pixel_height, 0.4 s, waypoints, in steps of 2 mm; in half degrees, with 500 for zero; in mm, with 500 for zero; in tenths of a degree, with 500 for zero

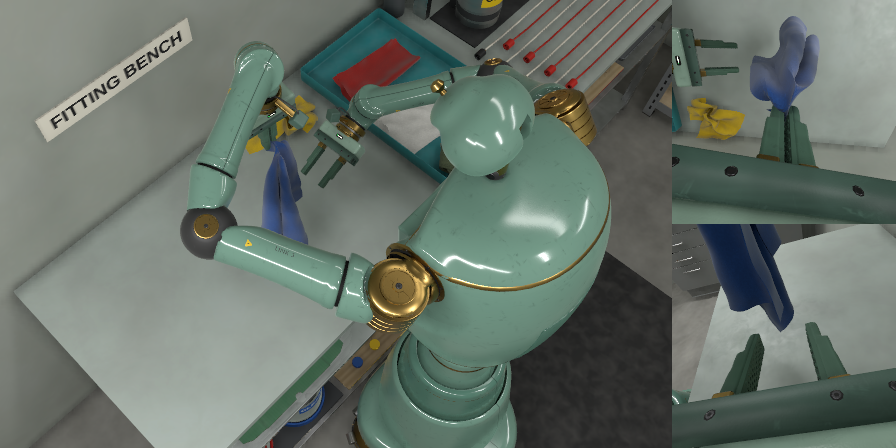R -41 1375 908, -60 43 -68, -75 0 67, 44. L -124 1117 819, 0 100 0, -77 0 -63, 3. Base. Camera 2330, 1 87 49, 100 -1 0

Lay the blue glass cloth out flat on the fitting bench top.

R303191474499506500497 L267140606500500500502 B500500500
